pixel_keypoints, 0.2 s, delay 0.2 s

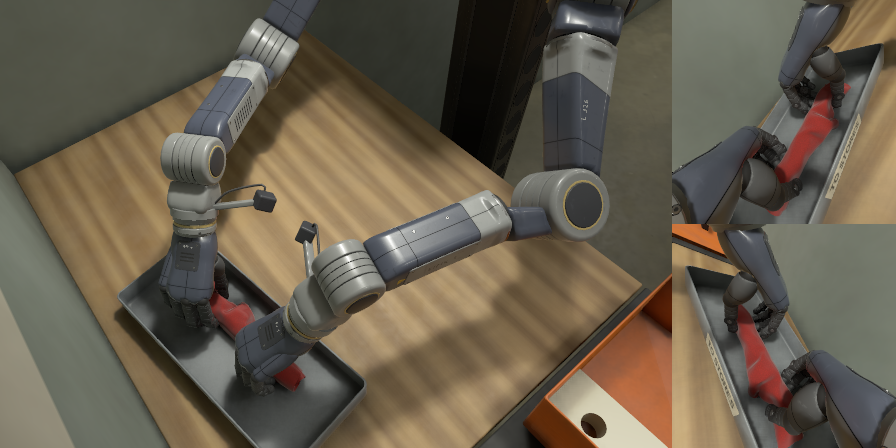R -187 126 821, 5 59 81, -19 80 -57, 27, tips 22 24 125, 21 71 127, 4 61 126, -13 55 121, -28 57 109. L -91 196 765, 4 58 81, 96 -24 12, 25, tips 22 -26 124, 22 -72 127, 4 -62 126, -12 -56 122, -28 -58 110. Base. Camera 1574, -5 -58 -81

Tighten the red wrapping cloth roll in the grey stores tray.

R356558504380604499374632509t493505499i500489498m500497499r500499500l500500500 L426653498449702497429711499t494488498i499515497m500504499r500500500l500500500 B500500500
